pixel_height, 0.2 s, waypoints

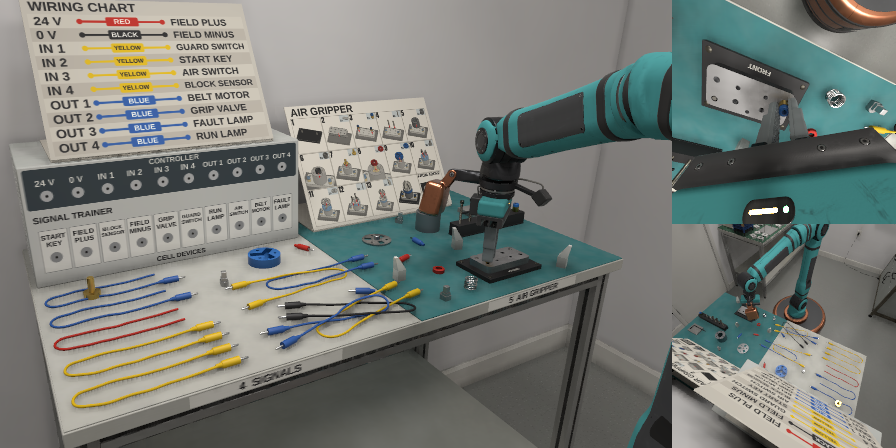R 308 440 1027, 0 100 0, -41 0 -91, 13. Base. Camera 485, 1 35 94, 100 -2 0

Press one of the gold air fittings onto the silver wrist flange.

R488253044500500500493 B500500500
